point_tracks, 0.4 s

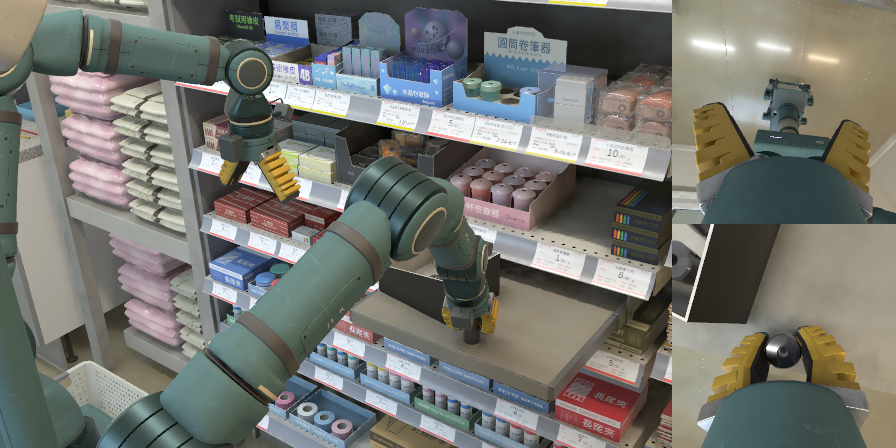R 233 166 1358, 22 59 77, 93 10 -34, 28. L -118 -50 1231, 7 90 44, 77 23 -60, 87. Camera 796, -7 -90 -44
0: (464.4, 282.4, 1.265)
1: (457.3, 317.9, 1.366)
2: (485.3, 321.8, 1.350)
10: (249.9, 116.8, 1.179)
11: (283.8, 198.0, 1.199)
12: (235.0, 183.7, 1.264)

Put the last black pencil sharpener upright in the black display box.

0: (463.3, 240.4, 1.236)
1: (457.1, 280.0, 1.336)
2: (483.5, 283.2, 1.321)
10: (249.9, 116.8, 1.179)
11: (283.9, 198.0, 1.199)
12: (235.0, 183.7, 1.264)
